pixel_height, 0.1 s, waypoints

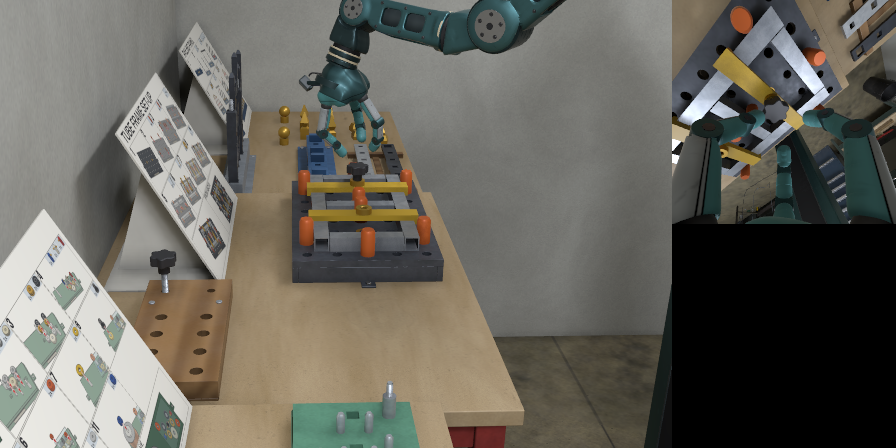R 48 481 1599, 27 96 10, 90 -29 33, 51, tips 0 -34 152, 29 17 152, -29 17 152. Base. Camera 599, 0 37 93, 100 -1 0

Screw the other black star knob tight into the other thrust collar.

R358136129500500500501t500501500i500500501m500500500 B499500500
